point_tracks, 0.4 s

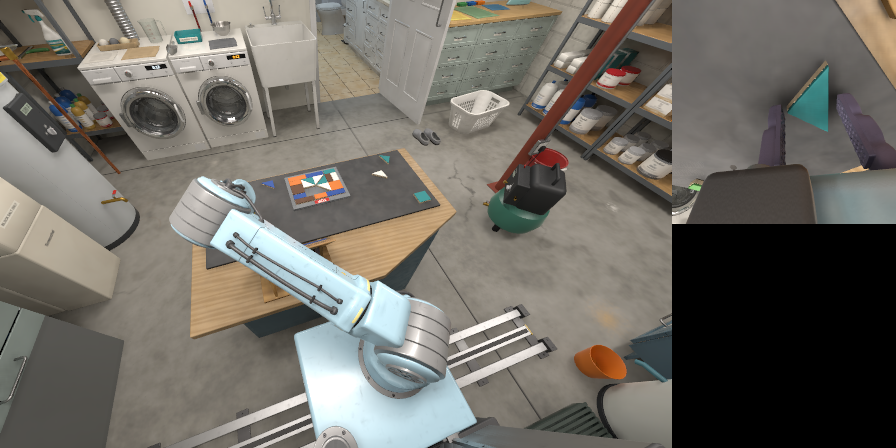R -290 35 870, 0 61 80, -31 76 -58, 45. Base. Camera 744, 0 -60 -80
0: (244.0, 211.1, 0.774)
1: (258.4, 225.8, 0.888)
2: (249.2, 240.0, 0.851)
base: (0.000, 0.000, 0.000)

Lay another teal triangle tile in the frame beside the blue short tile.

0: (244.0, 211.1, 0.774)
1: (257.5, 227.2, 0.884)
2: (250.3, 238.4, 0.855)
